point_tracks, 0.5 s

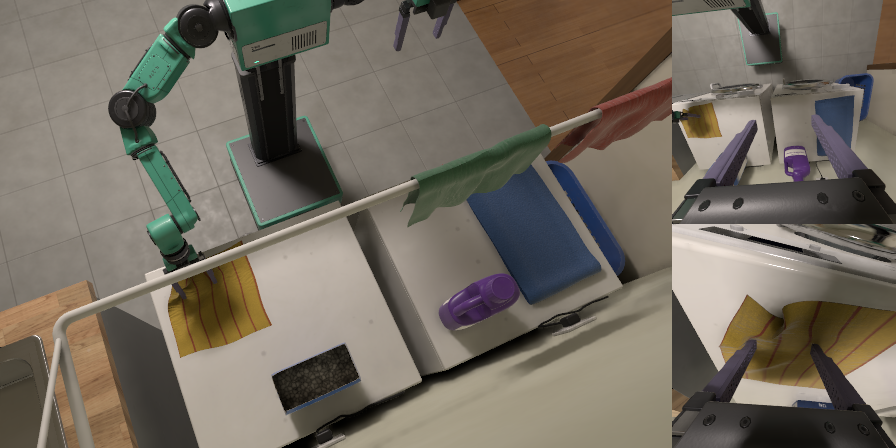R -382 174 1383, 17 68 71, 87 -44 21, 80. L 168 -381 1023, -5 34 94, 92 -36 18, 80. Camera 2245, 6 -34 -94
0: (180.2, 258.5, 1.298)
1: (180.4, 294.4, 1.372)
2: (213.9, 277.4, 1.393)
10: (430.7, -8.3, 0.910)
11: (438.4, 29.9, 1.032)
12: (395.1, 43.9, 1.014)

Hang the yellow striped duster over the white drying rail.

0: (197.8, 258.1, 1.303)
1: (197.2, 293.7, 1.378)
2: (230.3, 276.7, 1.399)
10: (418.1, 29.7, 0.980)
11: (425.5, 68.3, 1.098)
12: (383.7, 71.1, 1.085)
